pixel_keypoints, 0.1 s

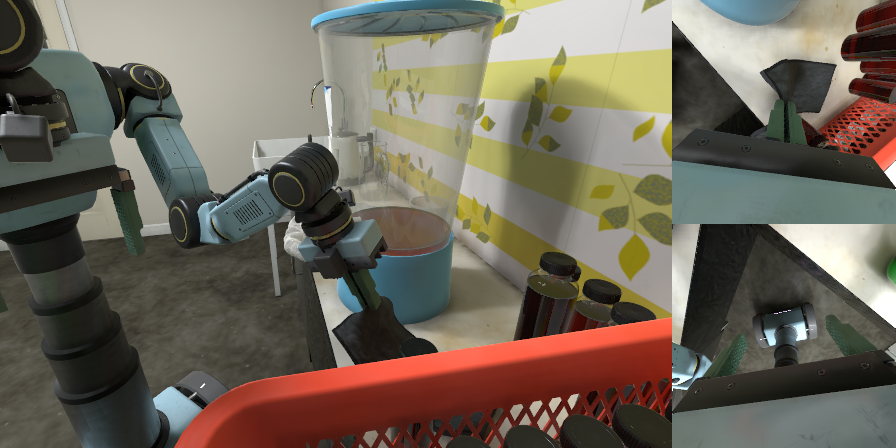R -259 42 335, 3 92 40, -55 34 -76, 110. L 49 112 506, 43 83 36, 77 -13 -62, 4. Camera 1224, -3 -92 -40

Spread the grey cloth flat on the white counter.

L504483472553583460542586456
